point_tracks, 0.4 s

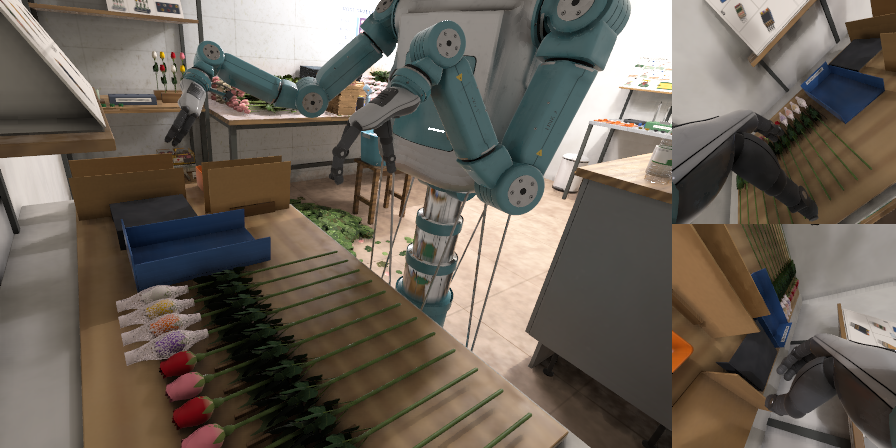R -393 -212 893, -58 79 20, 31 44 -84, 34, tips 15 23 124, 21 71 126, 4 72 126. L 49 -91 624, -7 90 43, 84 -18 52, 96, tips 15 12 123, 21 -106 124, 4 -106 125. Base. Camera 1219, 7 -90 -43
0: (198.3, 93.4, 0.869)
1: (174.2, 133.3, 0.916)
2: (172.7, 138.7, 0.870)
3: (0.015, 0.023, 0.124)
4: (0.021, 0.071, 0.126)
5: (0.004, 0.072, 0.126)
10: (372.4, 95.1, 0.572)
11: (390.1, 165.8, 0.654)
12: (335.5, 172.9, 0.594)
13: (0.015, 0.012, 0.123)
14: (0.021, -0.106, 0.124)
15: (0.004, -0.106, 0.125)
base: (0.000, 0.000, 0.000)

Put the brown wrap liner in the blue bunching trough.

0: (193.1, 97.0, 0.875)
1: (157.7, 131.6, 0.894)
2: (160.2, 136.8, 0.852)
3: (0.015, 0.022, 0.124)
4: (0.021, 0.072, 0.126)
10: (372.4, 95.3, 0.572)
11: (390.1, 165.9, 0.654)
12: (335.5, 173.1, 0.594)
